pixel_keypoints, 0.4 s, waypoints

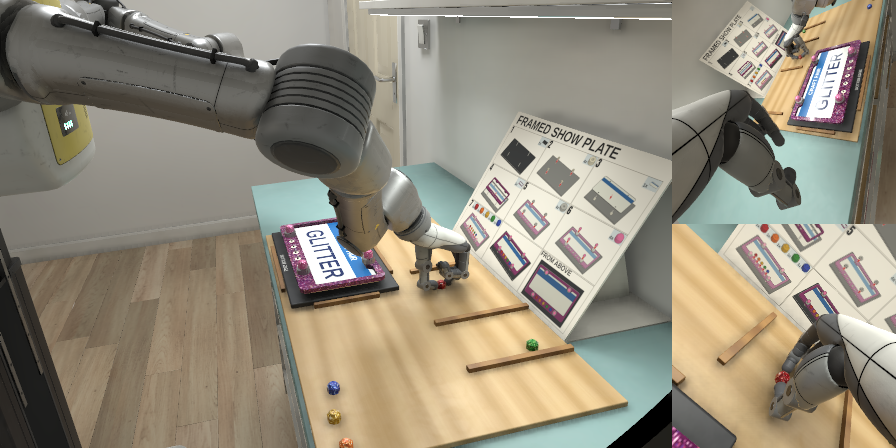R 190 113 952, 8 92 39, 92 -22 32, 4, tips 18 38 122, 18 69 123, 7 47 80, -11 43 71. L -175 -204 1254, 6 92 39, -84 -16 52, 18, tips 16 -27 122, 17 -75 124, 7 -47 80, -11 -43 72. Base. Camera 500, -7 -92 -39

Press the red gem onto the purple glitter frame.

R602503500598594501606590499t500506498i501493497m500500495r500500495 L421297500422372499432373502t500500500i499500500m500500501r500500500 B500500500
